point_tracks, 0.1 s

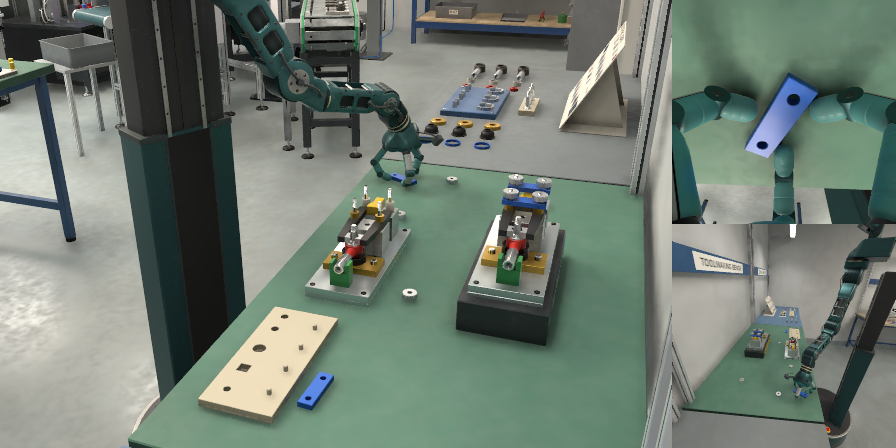R 165 -107 1848, 2 90 43, -73 31 -61, 47, tips 0 -32 137, 28 16 136, -27 16 136. Base. Camera 699, -2 -90 -43
0: (400.6, 136.3, 1.796)
1: (408.5, 177.6, 1.868)
2: (390.7, 184.7, 1.827)
3: (0.000, -0.032, 0.137)
4: (0.028, 0.016, 0.136)
5: (-0.027, 0.016, 0.136)
base: (0.000, 0.000, 0.000)

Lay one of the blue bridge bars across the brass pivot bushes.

0: (400.7, 136.3, 1.797)
1: (407.4, 178.1, 1.866)
2: (391.8, 184.3, 1.830)
3: (0.000, -0.028, 0.137)
4: (0.024, 0.014, 0.137)
5: (-0.023, 0.014, 0.137)
